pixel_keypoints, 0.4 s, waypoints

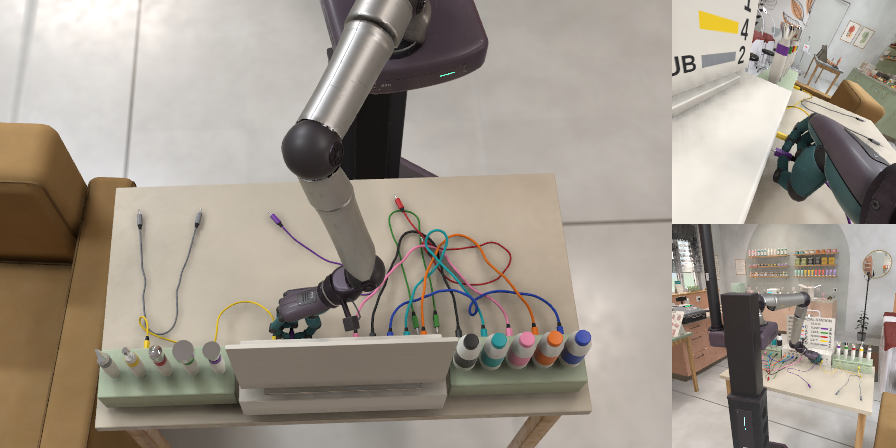R -94 236 1838, -20 70 69, -98 -10 -19, 0, tips 18 35 106, 19 55 108, 6 45 63, -10 44 55, -22 42 51. Base. Camera 2581, -1 -44 -90

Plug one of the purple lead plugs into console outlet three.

R464617499456673498450672499t503520487i504482487m500500500r500500500l501500499 B501500500
